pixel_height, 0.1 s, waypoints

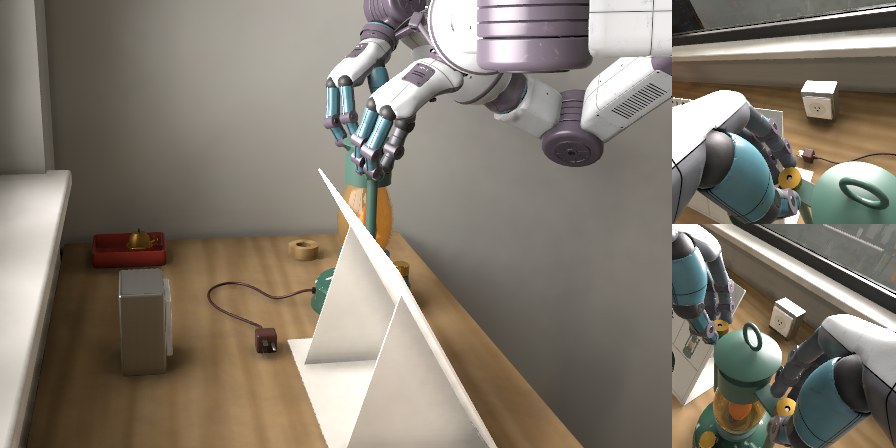R 58 336 1516, 16 96 -23, -81 -1 -59, 20, tips 21 36 153, 33 76 155, 9 78 155. L 75 338 1359, -22 96 17, 62 0 78, 19, tips 21 -39 154, 34 -82 155, 9 -75 154. Base. Camera 598, 1 30 95, 100 -3 0

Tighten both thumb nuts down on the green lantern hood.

R364139260500500500483t501508498i500497499m499495498 L379163259500501500484t501493497i499511498m500502498 B501500500
